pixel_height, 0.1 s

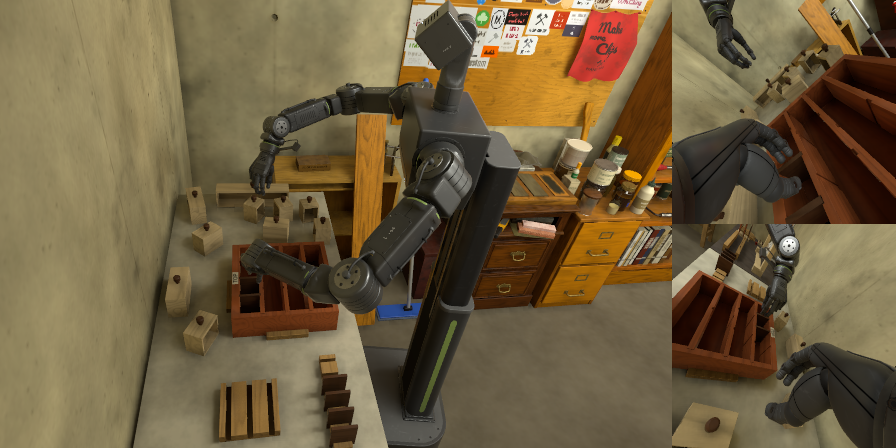R -158 838 1247, 0 100 -1, -38 -1 -92, 30, tips 13 18 105, 20 61 105, 5 61 105, -8 34 55, -18 33 50. L -141 934 949, -5 100 6, 24 7 -97, 26, tips 12 -20 104, 20 -58 105, 5 -59 106, -8 -34 55, -18 -33 50. Base. Camera 1068, 5 61 79, 100 -9 0

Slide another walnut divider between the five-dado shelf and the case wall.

R264188230500500500501t500499500m501500500r500500499l500500500 L273291138498503498501t500500500m500500500r500500499l500500500 B500500500
